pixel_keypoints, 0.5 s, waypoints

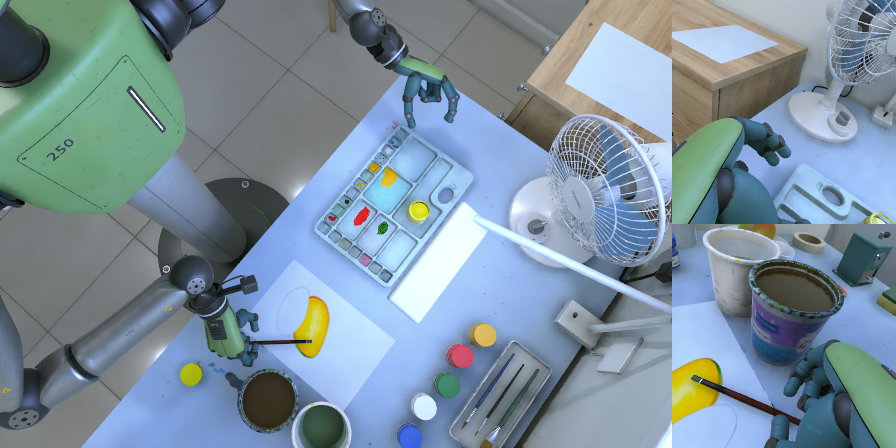R -161 232 1000, 38 21 90, 3 97 -24, 10, tips 18 29 106, 18 65 108, 6 44 75, -10 40 67, -21 39 60. L 195 -218 1013, 15 90 42, -98 18 -3, 62, tips 15 -8 124, 23 -85 125, 6 -86 125, -10 -40 66, -21 -38 59. Camera 1066, -1 -24 -97

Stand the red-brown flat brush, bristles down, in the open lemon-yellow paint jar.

R392674545425665539424683541t500500499i499500500m500500500r500501500l501500499 L589252500574347500611337500t500500500i500500500m500499500r500500500l500500500
